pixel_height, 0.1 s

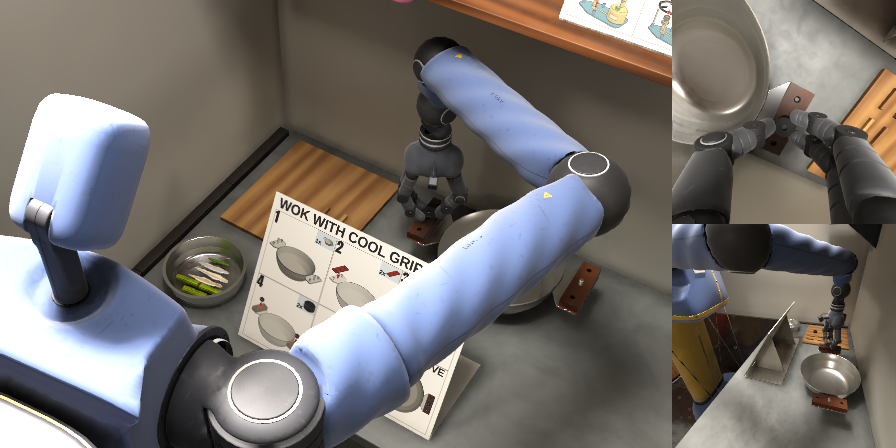R 164 1428 1374, 0 100 -1, -99 0 15, 17, tips 0 -22 177, 15 17 178, -15 17 178. Base. Camera 1549, -1 73 68, 100 1 0

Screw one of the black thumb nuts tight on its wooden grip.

R429208120499539499485t500506498i500497498m500497499 B500500500
